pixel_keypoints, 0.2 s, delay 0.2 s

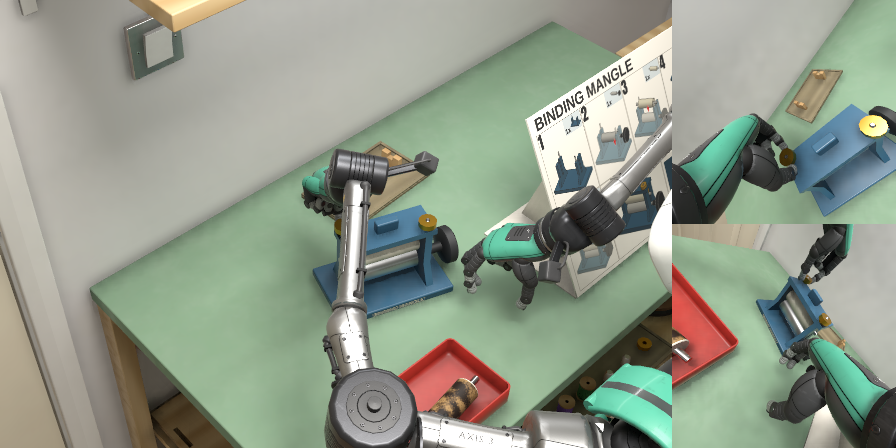R 239 100 1448, -1 72 70, -86 -36 35, 59, tips 15 10 124, 24 84 126, 6 84 125, -10 40 66, -21 39 60. L 11 0 1445, -1 71 70, 29 67 -68, 14, tips 16 -26 124, 15 -67 125, 7 -44 70, -10 -40 63, -22 -40 57. Base. Camera 1967, 1 -71 -70

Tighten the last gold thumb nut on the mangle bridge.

R670514500685616499634584501t500501500i500499500m500499500r500500500l500500500 L507407500509505503504491497t497487497i504515497m500500500r500500499l500500500 B500500500
